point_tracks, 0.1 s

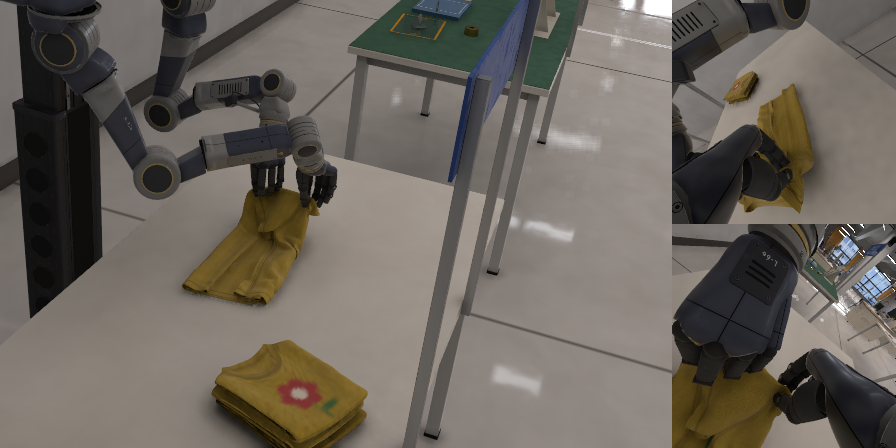R -65 -52 1995, -11 86 50, 33 -45 83, 1, tips 17 41 123, 22 57 126, 4 56 125, -13 50 122, -28 52 109. L -177 -80 2018, -11 86 50, 7 -50 86, 0, tips 14 -42 122, 17 -57 125, 4 -56 125, -13 -51 122, -28 -53 109. Base. Camera 1051, 11 -86 -50
0: (311.3, 151.8, 1.935)
1: (304.6, 201.7, 1.987)
2: (307.9, 197.7, 2.004)
3: (0.017, 0.041, 0.123)
4: (0.022, 0.057, 0.126)
5: (0.004, 0.056, 0.125)
6: (-0.013, 0.050, 0.122)
7: (-0.028, 0.052, 0.109)
10: (260.8, 140.3, 1.958)
11: (257.9, 185.9, 2.027)
12: (256.6, 190.0, 2.010)
13: (0.014, -0.042, 0.122)
14: (0.017, -0.057, 0.125)
15: (0.004, -0.056, 0.125)
16: (-0.013, -0.051, 0.122)
17: (-0.028, -0.053, 0.109)
base: (0.000, 0.000, 0.000)

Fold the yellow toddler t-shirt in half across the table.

0: (311.2, 151.3, 1.931)
1: (304.4, 201.3, 1.983)
2: (307.5, 197.5, 2.000)
3: (0.019, 0.066, 0.110)
4: (0.020, 0.039, 0.118)
5: (0.004, 0.048, 0.121)
10: (260.6, 139.6, 1.953)
11: (257.6, 185.4, 2.022)
12: (256.3, 189.5, 2.004)
13: (0.019, -0.066, 0.110)
14: (0.020, -0.039, 0.118)
15: (0.005, -0.049, 0.121)
